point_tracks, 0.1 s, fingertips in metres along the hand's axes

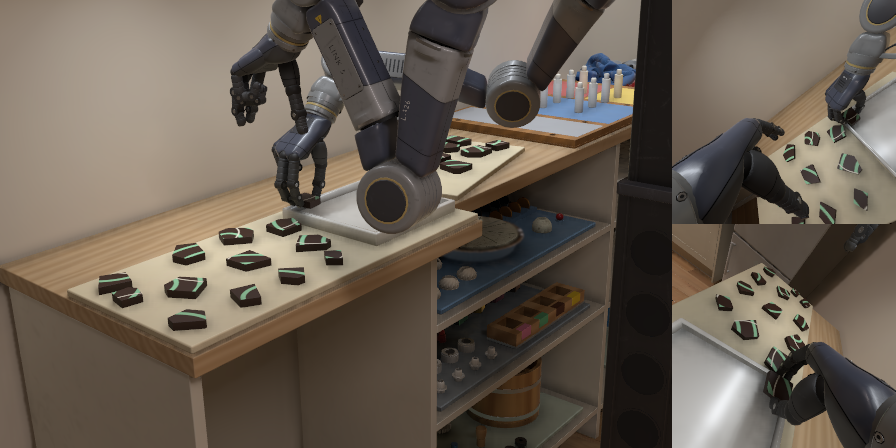R -54 -49 1553, 3 94 33, -71 26 -65, 30, tips 15 22 124, 24 67 125, 7 68 125, -10 43 56, -22 42 51. L -93 -151 1318, 4 94 34, 74 20 -64, 96, tips 15 12 123, 23 -106 124, 6 -106 125, -10 -40 66, -21 -39 60. Base. Camera 532, -4 -94 -34
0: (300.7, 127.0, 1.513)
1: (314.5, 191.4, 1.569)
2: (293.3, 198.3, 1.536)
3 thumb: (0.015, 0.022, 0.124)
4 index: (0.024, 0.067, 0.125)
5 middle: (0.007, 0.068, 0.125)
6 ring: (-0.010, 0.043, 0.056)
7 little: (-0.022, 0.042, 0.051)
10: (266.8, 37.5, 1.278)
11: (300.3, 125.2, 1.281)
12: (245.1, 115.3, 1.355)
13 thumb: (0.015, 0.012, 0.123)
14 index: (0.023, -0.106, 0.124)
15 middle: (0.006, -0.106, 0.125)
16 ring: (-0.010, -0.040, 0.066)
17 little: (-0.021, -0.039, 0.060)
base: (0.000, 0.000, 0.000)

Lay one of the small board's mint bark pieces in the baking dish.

0: (300.8, 127.4, 1.513)
1: (311.5, 192.7, 1.565)
2: (296.7, 197.6, 1.542)
3 thumb: (0.016, 0.032, 0.123)
4 index: (0.023, 0.062, 0.125)
5 middle: (0.007, 0.063, 0.124)
6 ring: (-0.010, 0.043, 0.055)
10: (266.9, 37.5, 1.278)
11: (300.3, 125.2, 1.281)
12: (245.1, 115.2, 1.355)
16 ring: (-0.010, -0.040, 0.067)
17 little: (-0.020, -0.039, 0.060)
